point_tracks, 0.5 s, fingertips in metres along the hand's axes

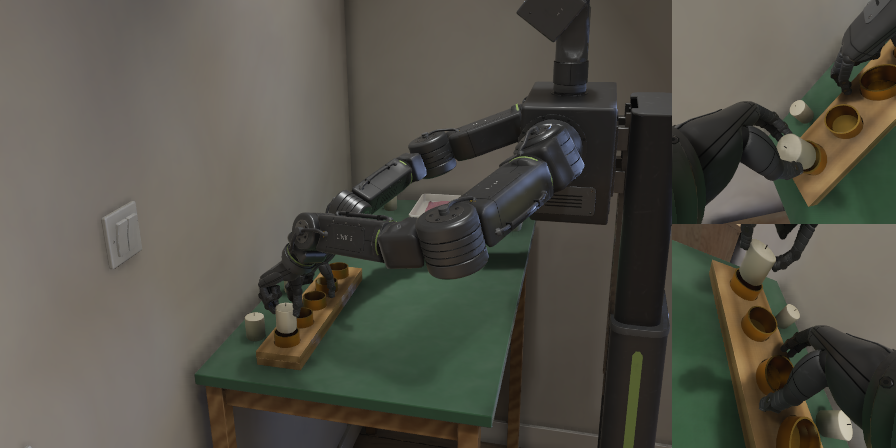R -48 156 1598, 5 93 36, -93 17 -32, 68, tips 12 -1 105, 20 79 106, 5 79 105, -8 34 56, -18 33 50. L -101 162 1441, 6 94 35, 88 11 -47, 33, tips 12 -12 105, 20 -58 105, 6 -57 105, -8 -36 47, -18 -35 43. Base. Camera 749, -5 -94 -35
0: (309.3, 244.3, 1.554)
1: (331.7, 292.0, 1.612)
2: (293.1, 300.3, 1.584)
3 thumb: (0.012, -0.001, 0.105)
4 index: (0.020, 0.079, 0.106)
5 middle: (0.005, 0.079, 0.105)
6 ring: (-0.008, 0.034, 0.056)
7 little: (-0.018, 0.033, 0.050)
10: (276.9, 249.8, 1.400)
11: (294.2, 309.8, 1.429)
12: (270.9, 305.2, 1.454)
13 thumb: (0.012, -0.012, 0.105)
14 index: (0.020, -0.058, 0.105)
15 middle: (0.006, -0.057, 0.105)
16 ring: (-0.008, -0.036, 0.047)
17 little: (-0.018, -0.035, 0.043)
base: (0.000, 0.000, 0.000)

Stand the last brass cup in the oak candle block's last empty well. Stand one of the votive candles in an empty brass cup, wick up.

0: (309.0, 238.2, 1.550)
1: (331.5, 286.2, 1.608)
2: (292.8, 294.5, 1.580)
6 ring: (-0.008, 0.034, 0.055)
10: (277.4, 255.9, 1.404)
11: (291.4, 314.9, 1.437)
12: (274.6, 311.5, 1.455)
13 thumb: (0.014, -0.030, 0.102)
14 index: (0.019, -0.050, 0.103)
15 middle: (0.005, -0.049, 0.102)
17 little: (-0.018, -0.036, 0.043)
